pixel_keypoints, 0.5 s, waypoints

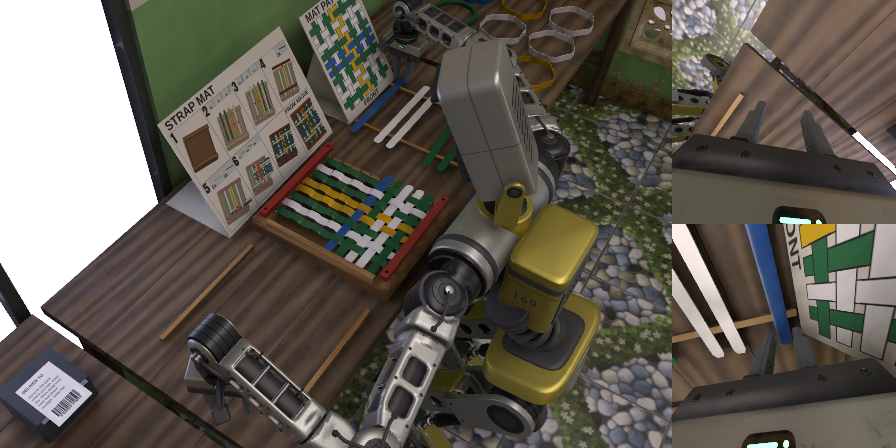R 181 -407 1903, 0 65 76, -83 -42 36, 25. L -180 307 1187, 0 65 76, -99 -8 7, 50. Base. Camera 1206, 0 -65 -76

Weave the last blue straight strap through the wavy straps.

R567226505 L386714500 B500500500
